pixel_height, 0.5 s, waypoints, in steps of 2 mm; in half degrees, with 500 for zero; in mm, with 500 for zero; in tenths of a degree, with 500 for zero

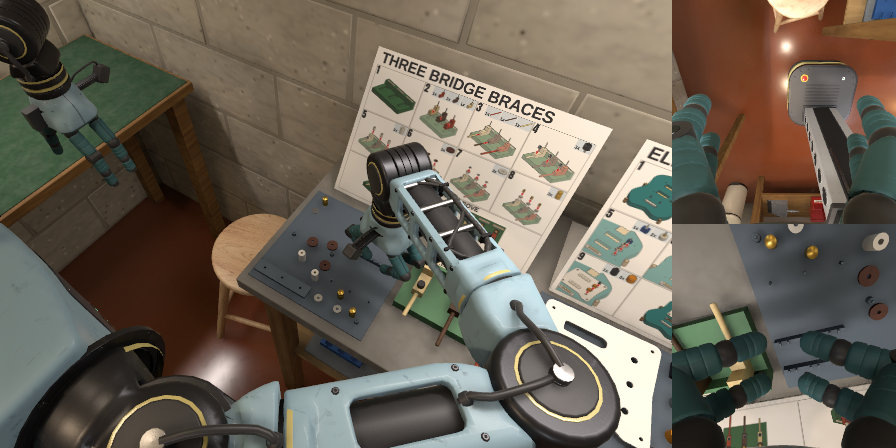R 95 618 373, 2 100 0, -69 1 72, 21, tips 19 -19 109, 19 18 109, -19 18 109, -19 -18 109. L -392 506 500, 0 100 0, 86 0 -52, 112, tips 19 66 131, 19 -66 131, -19 -66 131, -19 66 131. Base. Camera 1553, 2 81 59, 100 -2 0

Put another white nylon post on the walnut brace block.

R320260443500472501499t500500500i500500500m500499500r500500500 L091155523500500500500 B500500500
